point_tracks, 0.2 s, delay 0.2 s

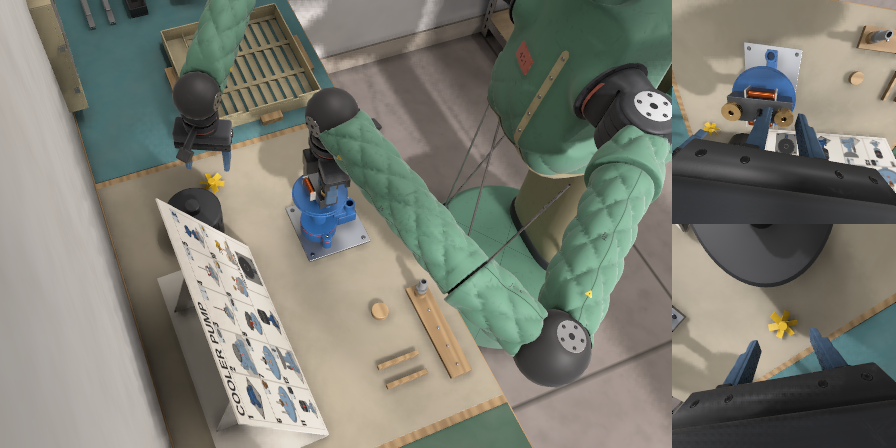R -267 -127 1521, -5 53 85, -100 -7 -2, 68. L -16 -66 1356, -5 53 84, 28 82 -50, 33. Base. Camera 1306, 5 -53 -85
0: (201.0, 125.4, 1.419)
1: (228.1, 163.7, 1.522)
2: (186.0, 160.9, 1.520)
10: (328.8, 147.6, 1.254)
11: (330.2, 199.2, 1.342)
12: (322.5, 176.4, 1.369)
base: (0.000, 0.000, 0.000)

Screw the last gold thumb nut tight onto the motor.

0: (200.8, 125.2, 1.419)
1: (227.9, 163.5, 1.521)
2: (185.8, 160.7, 1.520)
10: (329.6, 148.5, 1.255)
11: (340.1, 193.2, 1.352)
12: (313.7, 183.4, 1.361)
